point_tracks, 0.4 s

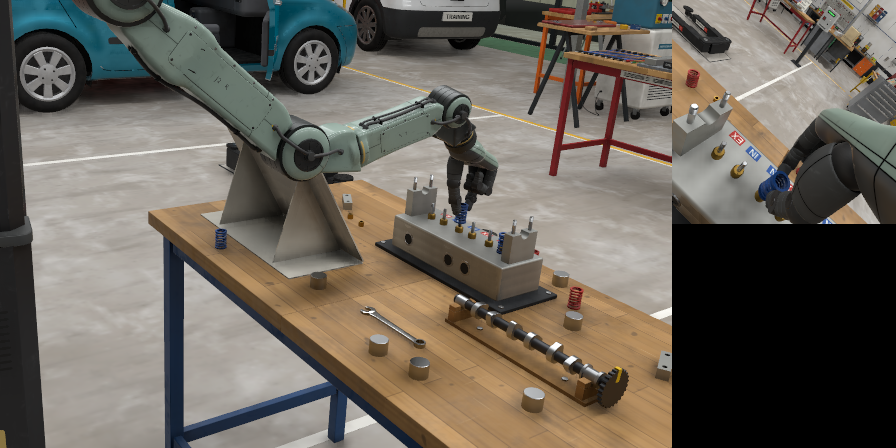R 274 -41 1716, -7 93 35, 71 -20 68, 10, tips 21 35 148, 21 75 150, 9 54 76, -13 52 67. Base. Camera 1549, 7 -93 -35
0: (469.7, 149.8, 1.673)
1: (458.3, 205.1, 1.705)
2: (466.7, 202.5, 1.726)
3: (0.021, 0.035, 0.148)
4: (0.021, 0.075, 0.150)
5: (0.009, 0.054, 0.076)
6: (-0.013, 0.052, 0.067)
base: (0.000, 0.000, 0.000)

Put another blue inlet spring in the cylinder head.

0: (468.6, 157.4, 1.679)
1: (458.7, 211.9, 1.715)
2: (464.3, 210.2, 1.728)
3: (0.022, 0.043, 0.146)
4: (0.022, 0.068, 0.148)
5: (0.008, 0.054, 0.076)
